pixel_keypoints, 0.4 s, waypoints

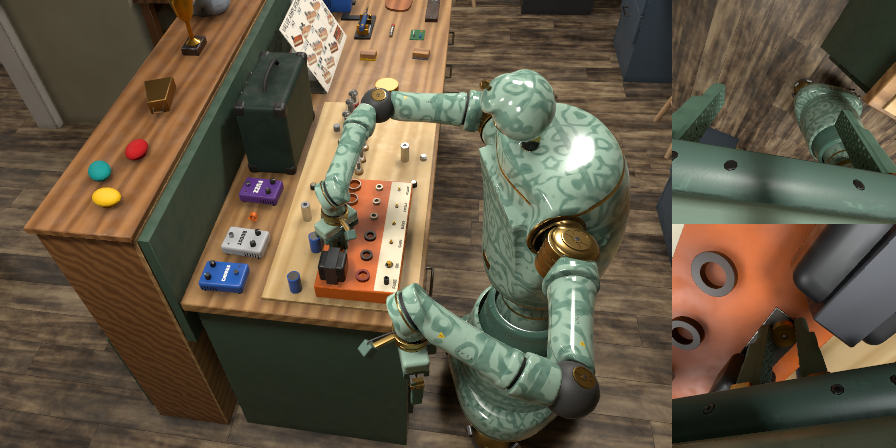R 9 65 1573, 8 68 73, -76 52 -39, 22. L 146 287 1136, 8 68 73, -10 -72 68, 110. Base. Camera 2079, -8 -68 -73

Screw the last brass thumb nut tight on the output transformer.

R499490501505523507499546495 L574668500 B500500500
